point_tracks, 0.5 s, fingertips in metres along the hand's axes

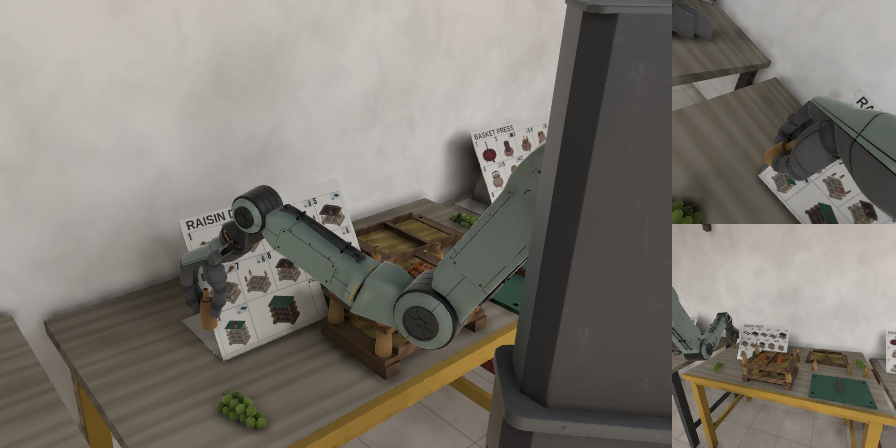R -250 159 1207, -2 91 42, -82 -25 52, 20, tips 20 36 149, 31 75 150, 8 76 150, -13 50 69. Base. Camera 782, 1 -91 -41
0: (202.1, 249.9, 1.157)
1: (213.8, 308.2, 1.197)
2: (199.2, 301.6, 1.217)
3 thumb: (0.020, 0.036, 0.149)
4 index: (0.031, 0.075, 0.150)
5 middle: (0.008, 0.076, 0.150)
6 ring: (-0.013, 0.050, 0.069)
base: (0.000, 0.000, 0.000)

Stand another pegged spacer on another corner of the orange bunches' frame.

0: (265.2, 225.5, 1.150)
1: (271.8, 284.4, 1.191)
2: (263.7, 279.7, 1.208)
3 thumb: (0.021, 0.049, 0.145)
4 index: (0.030, 0.068, 0.148)
5 middle: (0.008, 0.069, 0.147)
6 ring: (-0.013, 0.051, 0.068)
